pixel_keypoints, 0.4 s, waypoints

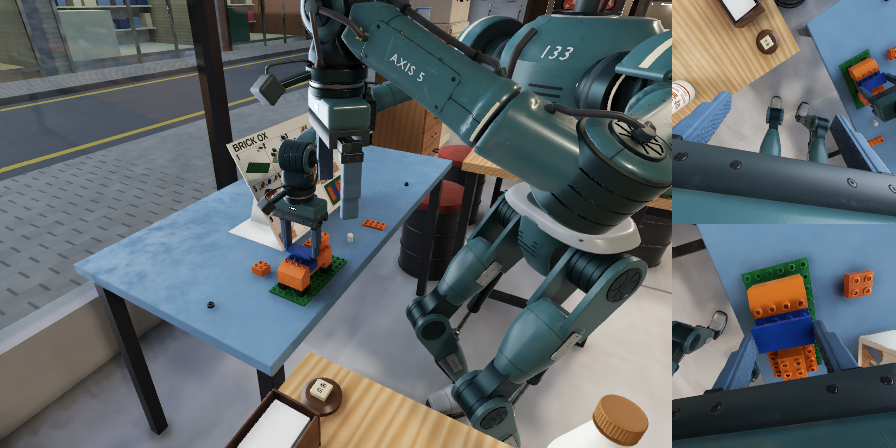R -76 50 855, 0 87 50, -86 -26 44, 63. L 0 -47 512, 0 87 50, -26 -49 84, 110. Base. Camera 575, 0 -86 -50

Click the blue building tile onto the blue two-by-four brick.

R462464504478544506452530501 L500305501 B500500500
